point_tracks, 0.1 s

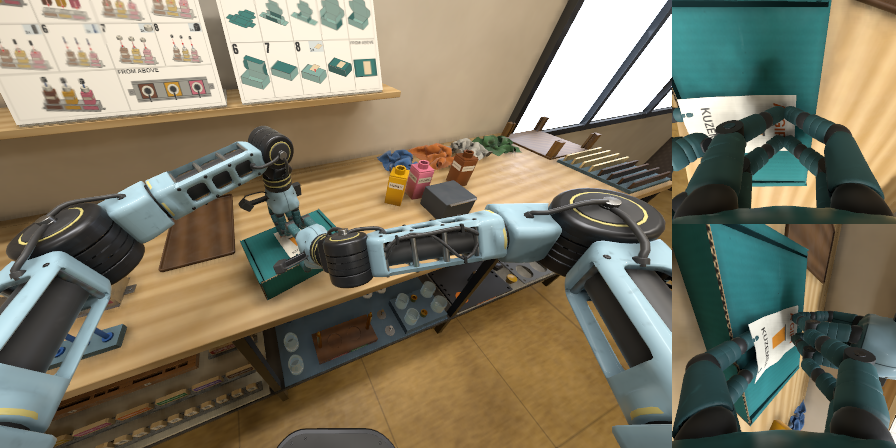R -83 40 525, -46 -5 89, -32 -92 -22, 46, tips 18 -34 130, 19 28 132, -19 28 131, -19 -34 130. L -127 10 588, -1 72 70, -55 -58 60, 0, tips 19 6 129, 19 -6 129, -19 -6 129, -19 6 129. Base. Head 0 43. Camera 498, 0 -73 -68
0: (320.2, 247.3, 0.419)
1: (304.5, 252.3, 0.533)
2: (294.4, 227.0, 0.518)
3: (0.018, -0.034, 0.130)
4: (0.019, 0.028, 0.132)
5: (-0.019, 0.028, 0.131)
6: (-0.019, -0.034, 0.130)
10: (278.7, 189.3, 0.504)
11: (284.8, 224.7, 0.594)
12: (288.0, 229.2, 0.582)
13: (0.019, 0.006, 0.129)
14: (0.019, -0.006, 0.129)
15: (-0.019, -0.006, 0.129)
16: (-0.019, 0.006, 0.129)
base: (0.000, 0.000, 0.000)
head: (-0.002, 0.750)

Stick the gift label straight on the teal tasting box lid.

0: (321.0, 248.5, 0.417)
1: (306.0, 256.2, 0.532)
2: (293.8, 225.7, 0.515)
3: (0.019, -0.044, 0.127)
4: (0.019, 0.032, 0.131)
5: (-0.019, 0.031, 0.131)
6: (-0.019, -0.051, 0.128)
10: (279.0, 191.3, 0.509)
11: (284.9, 226.2, 0.598)
12: (288.1, 230.7, 0.586)
14: (0.019, -0.002, 0.128)
15: (-0.019, -0.003, 0.128)
16: (-0.019, 0.002, 0.128)
